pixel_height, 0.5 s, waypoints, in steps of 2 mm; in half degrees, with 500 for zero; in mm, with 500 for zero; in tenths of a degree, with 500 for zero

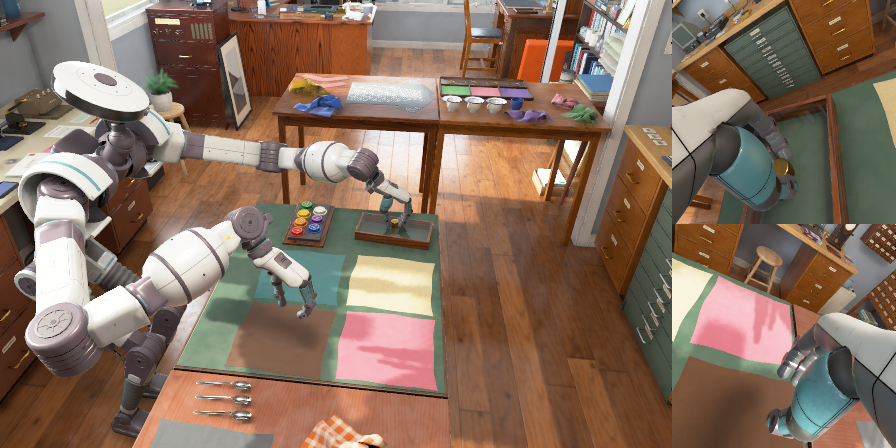R -111 914 1018, 0 100 0, 88 0 -47, 43, tips 21 26 154, 30 90 155, 6 90 154. L 203 992 1525, 0 100 0, -98 0 -18, 17, tips 21 -39 153, 30 -76 154, 6 -77 155. Base. Camera 1849, 0 55 84, 100 0 0

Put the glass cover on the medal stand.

R292303467500500500501t500500500i500500500m500500500 L394215441500500500485t503472490i499518494m501510496 B500500500
